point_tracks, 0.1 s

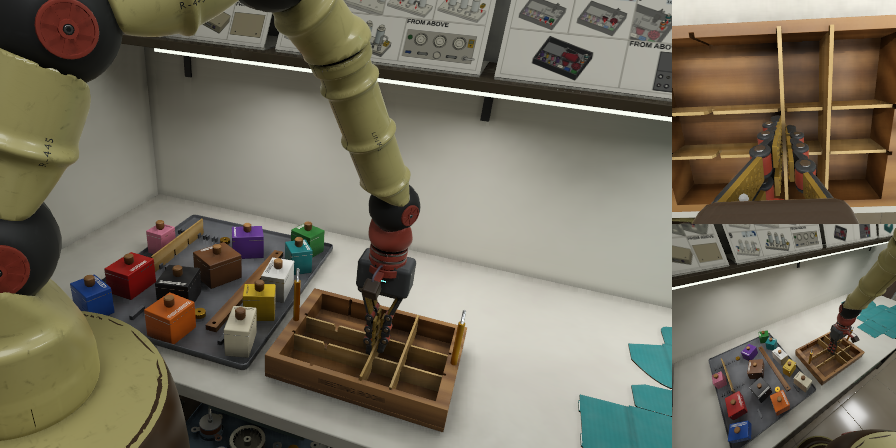R 76 218 979, -6 88 47, 94 21 -28, 3. Base. Camera 1545, 6 -89 -45
0: (382.9, 287.3, 0.924)
1: (370.2, 339.5, 0.983)
2: (382.3, 342.9, 0.976)
base: (0.000, 0.000, 0.000)

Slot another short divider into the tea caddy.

0: (382.7, 287.7, 0.924)
1: (366.4, 338.9, 0.984)
2: (385.7, 344.3, 0.974)
